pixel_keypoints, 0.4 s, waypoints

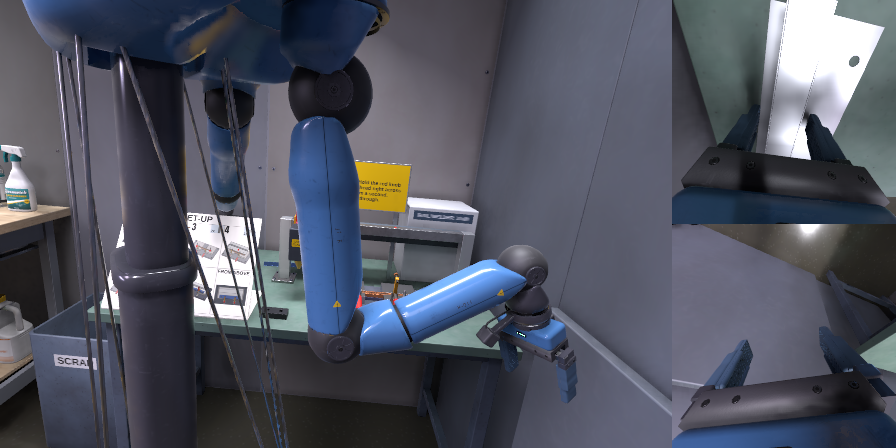R 367 277 626, 28 92 27, -46 -12 88, 94. L -476 113 1473, -8 97 25, -19 23 -96, 64. Base. Camera 528, 8 -97 -25

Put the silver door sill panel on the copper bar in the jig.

L388497500385540513391536487 B500500500
